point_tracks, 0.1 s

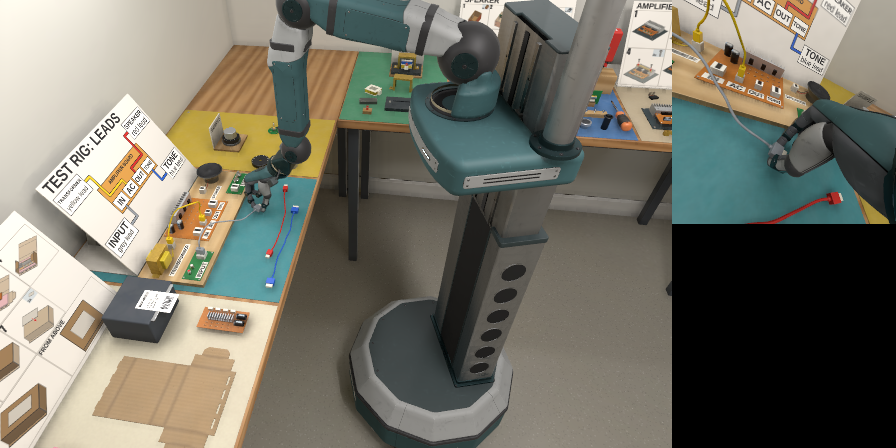R -221 -53 1348, -8 82 56, -85 -36 40, 9, tips 15 29 124, 16 61 125, 6 44 72. Base. Camera 1711, -2 -72 -69
0: (256.3, 166.5, 1.280)
1: (260.6, 206.1, 1.343)
2: (252.7, 202.6, 1.354)
3: (0.015, 0.029, 0.124)
4: (0.016, 0.061, 0.125)
5: (0.006, 0.044, 0.072)
base: (0.000, 0.000, 0.000)

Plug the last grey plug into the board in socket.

0: (253.3, 169.0, 1.268)
1: (259.4, 207.7, 1.335)
2: (251.7, 205.0, 1.344)
3: (0.015, 0.030, 0.124)
4: (0.016, 0.059, 0.124)
5: (0.006, 0.043, 0.072)
